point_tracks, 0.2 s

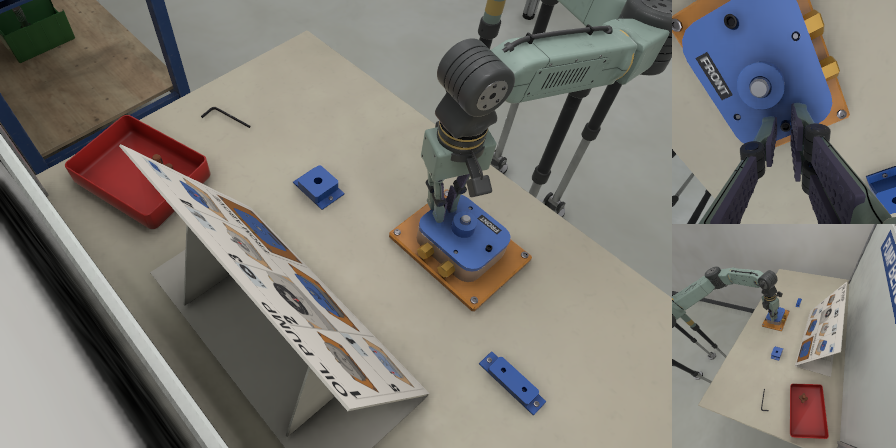R 167 -32 864, 1 57 82, -96 22 -14, 13. Base. Camera 766, -1 -57 -82
0: (456.4, 149.2, 0.766)
1: (453.3, 199.9, 0.867)
2: (433.3, 204.5, 0.862)
base: (0.000, 0.000, 0.000)

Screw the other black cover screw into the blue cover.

0: (455.1, 148.5, 0.767)
1: (448.9, 195.6, 0.872)
2: (435.6, 207.5, 0.859)
